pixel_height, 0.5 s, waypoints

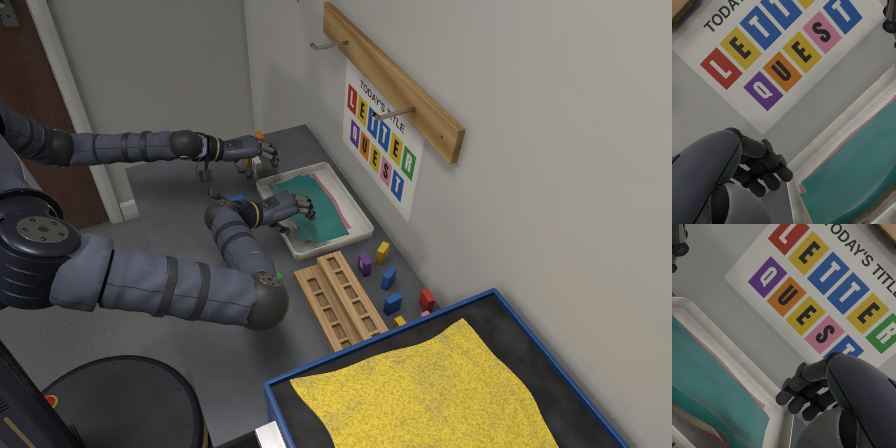R -62 924 903, 44 87 22, 68 -48 55, 45, tips 15 17 124, 21 77 125, 4 77 125, -12 77 122, -27 80 109. L -154 923 1084, 44 87 22, -84 48 -24, 45, tips 15 -17 124, 21 -76 125, 4 -77 125, -13 -77 122, -28 -79 109. Base. Camera 1011, 3 72 70, 100 -4 0

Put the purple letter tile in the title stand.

R268190188483500531501t500500500i500500500m500500500r500500500l500500500 L238141187484500531499t500500500m500500500r500500500l500500500
